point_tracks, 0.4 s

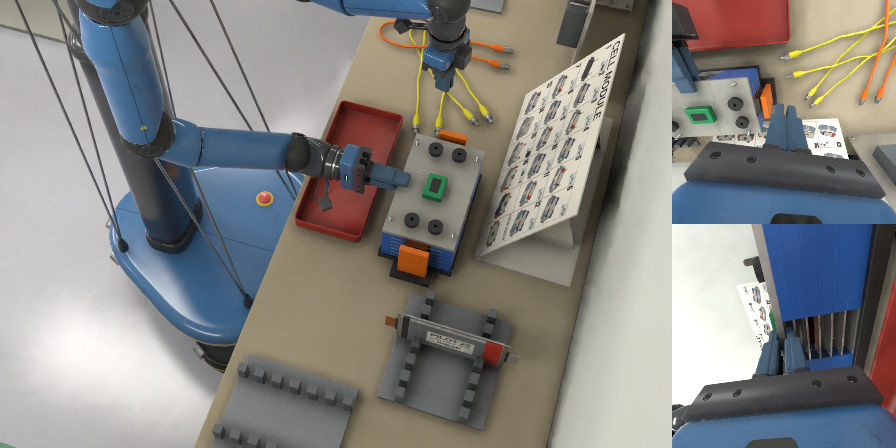R 130 -82 1844, 95 27 -17, 2 48 87, 10. L 210 -274 1839, 6 51 86, 55 -73 39, 4. Base. Camera 1677, -2 -48 -87
0: (343.4, 165.0, 1.865)
1: (402.2, 176.9, 1.831)
2: (401.6, 185.1, 1.858)
10: (445.8, 39.9, 1.736)
11: (446.4, 77.4, 1.844)
12: (440.2, 85.8, 1.835)
base: (0.000, 0.000, 0.000)

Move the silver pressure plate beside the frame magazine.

0: (343.4, 164.9, 1.864)
1: (402.2, 178.1, 1.835)
2: (401.8, 183.6, 1.853)
10: (445.9, 40.0, 1.736)
11: (446.9, 76.9, 1.845)
12: (439.9, 86.3, 1.834)
